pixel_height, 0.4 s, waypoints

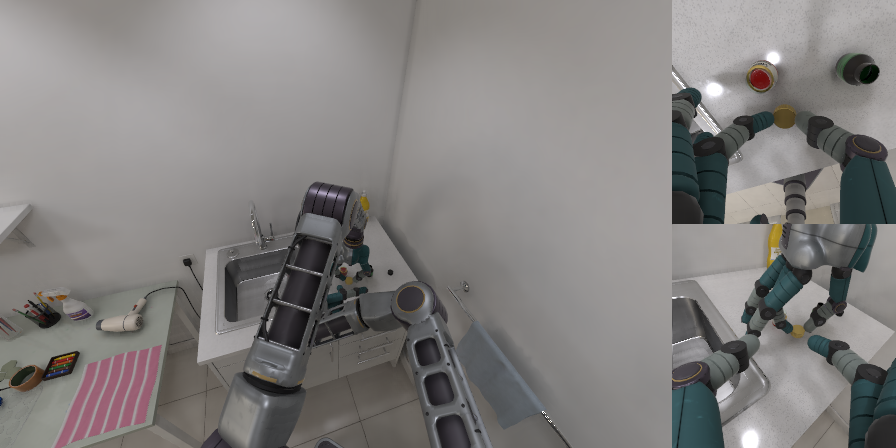R -34 933 679, 40 34 85, 92 -15 -37, 71, tips 0 -51 232, 37 164 207, 0 48 235, -37 164 207. L 62 1003 786, -4 100 1, 99 4 -14, 30, tips 0 31 231, 37 -127 231, 0 -27 234, -37 -126 231. Camera 1055, 0 65 76, 100 0 0

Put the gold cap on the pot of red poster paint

R327286120500500500499t500499500i500500501m500500500r500500501 L347269093500522500486t500494498i500503501m500508498r500502501
